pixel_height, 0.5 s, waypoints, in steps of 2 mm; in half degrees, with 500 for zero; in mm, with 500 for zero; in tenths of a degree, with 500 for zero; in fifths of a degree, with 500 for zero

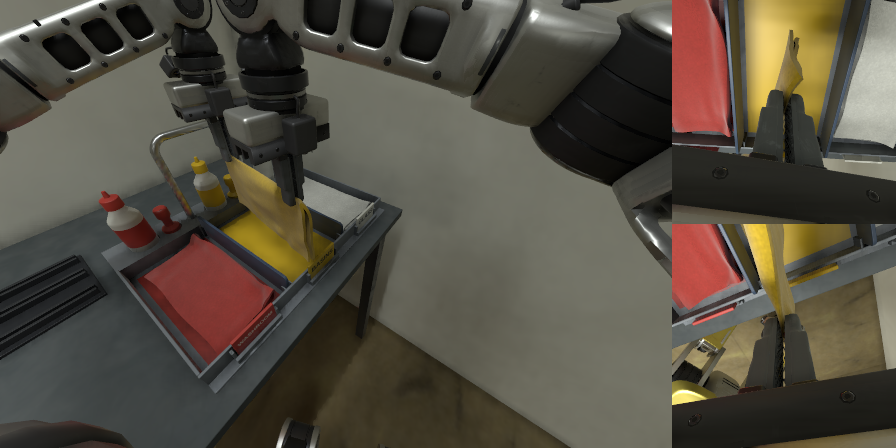R -63 190 276, 0 100 -1, 71 0 71, 4. L -203 190 413, 0 100 0, 71 0 71, 4. Base. Head 12 42. Camera 1222, 0 67 74, 100 0 0

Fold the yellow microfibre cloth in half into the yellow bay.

R292194516500500500496 L229152516499500500497 B500500586 E504502
